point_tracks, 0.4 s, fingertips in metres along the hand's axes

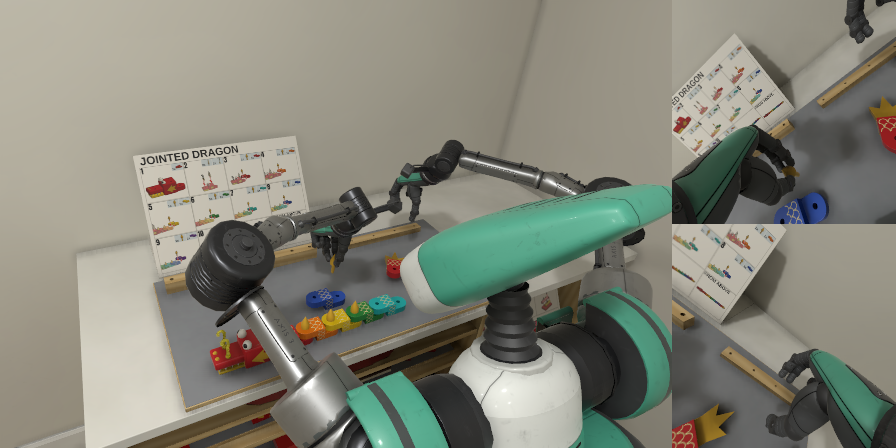R 181 -36 1199, -7 85 53, -48 -49 73, 54, tips 15 12 125, 24 81 125, 6 81 125, -10 40 66, -21 39 59. L -4 79 1047, -6 84 53, 46 50 -74, 9, tips 14 -33 124, 24 -57 126, 5 -57 125, -10 -41 57, -22 -41 52. Base. Camera 726, 6 -85 -53
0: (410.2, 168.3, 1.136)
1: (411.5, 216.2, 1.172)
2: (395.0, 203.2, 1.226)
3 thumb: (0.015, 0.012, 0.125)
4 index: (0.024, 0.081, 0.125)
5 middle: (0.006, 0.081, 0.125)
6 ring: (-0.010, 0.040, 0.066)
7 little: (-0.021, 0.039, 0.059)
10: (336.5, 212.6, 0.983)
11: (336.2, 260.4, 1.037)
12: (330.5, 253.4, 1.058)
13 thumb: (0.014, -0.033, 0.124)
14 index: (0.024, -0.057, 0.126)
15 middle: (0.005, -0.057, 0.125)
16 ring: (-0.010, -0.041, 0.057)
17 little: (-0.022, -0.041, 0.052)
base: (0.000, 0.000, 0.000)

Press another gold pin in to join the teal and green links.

0: (410.2, 168.3, 1.135)
1: (411.6, 216.2, 1.172)
2: (395.0, 203.1, 1.225)
6 ring: (-0.010, 0.040, 0.065)
7 little: (-0.021, 0.040, 0.059)
10: (372.2, 226.2, 0.951)
11: (369.4, 273.8, 1.007)
12: (364.9, 268.7, 1.022)
13 thumb: (0.016, -0.050, 0.118)
14 index: (0.021, -0.046, 0.122)
15 middle: (0.005, -0.050, 0.122)
16 ring: (-0.011, -0.042, 0.057)
17 little: (-0.021, -0.041, 0.052)
